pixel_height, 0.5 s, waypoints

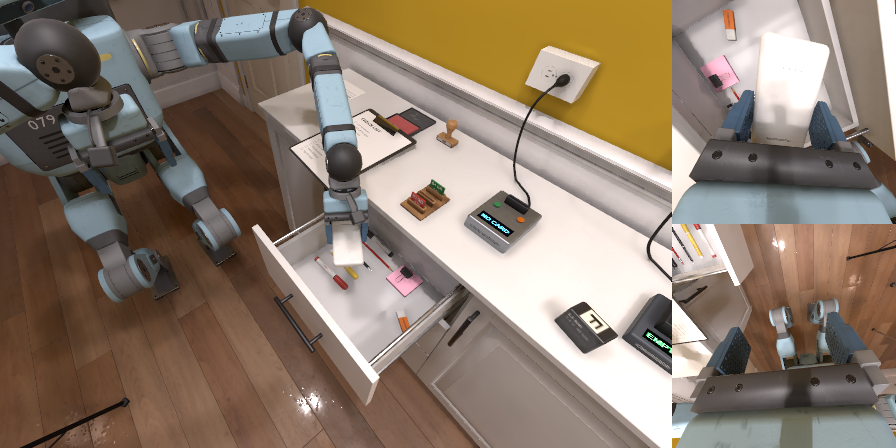R -331 333 388, 0 100 0, -79 0 -61, 94. L 14 584 437, 4 92 -39, -100 2 -5, 67. Camera 818, -1 78 63, 100 2 0

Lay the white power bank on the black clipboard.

R135167485 L341172282503565500490
